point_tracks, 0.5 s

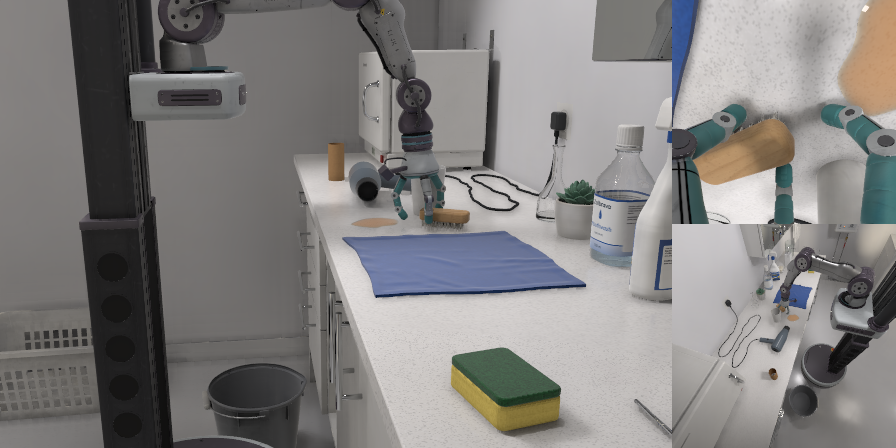R 170 -21 1278, 11 96 24, -13 -22 97, 63, tips 0 -39 123, 33 19 123, -33 19 123. Camera 1178, -1 -97 -24
0: (417.1, 151.5, 1.250)
1: (427.8, 216.9, 1.238)
2: (416.9, 208.0, 1.319)
3: (0.000, -0.039, 0.123)
4: (0.033, 0.019, 0.123)
5: (-0.033, 0.019, 0.123)

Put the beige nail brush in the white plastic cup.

0: (417.2, 151.4, 1.250)
1: (426.7, 215.7, 1.248)
2: (418.4, 208.8, 1.310)
3: (0.000, -0.027, 0.123)
4: (0.023, 0.013, 0.123)
5: (-0.023, 0.013, 0.123)
